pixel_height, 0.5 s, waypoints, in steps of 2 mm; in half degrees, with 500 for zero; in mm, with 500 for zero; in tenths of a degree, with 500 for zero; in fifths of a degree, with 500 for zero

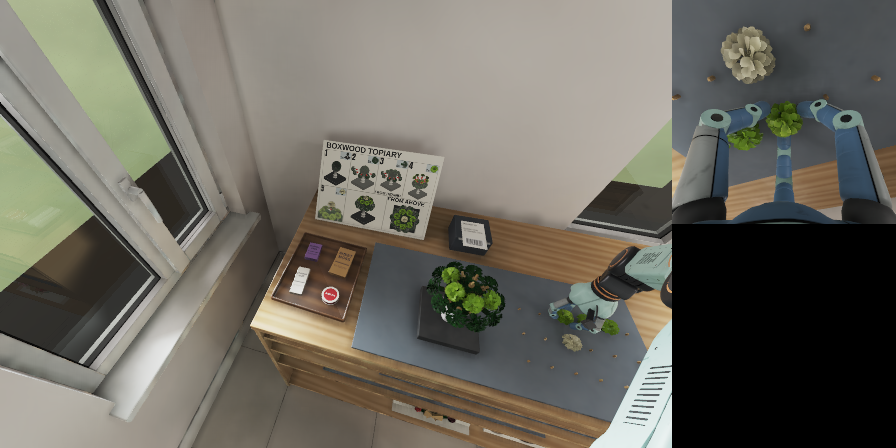R 656 754 323, 0 100 0, -35 0 94, 36, tips 0 -26 146, 22 13 147, -23 13 147. Base. Head 15 48. Camera 1570, 0 74 67, 100 0 0

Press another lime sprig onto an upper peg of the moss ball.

R565315408500500501482t500506499i493495498m507496497 B499500500
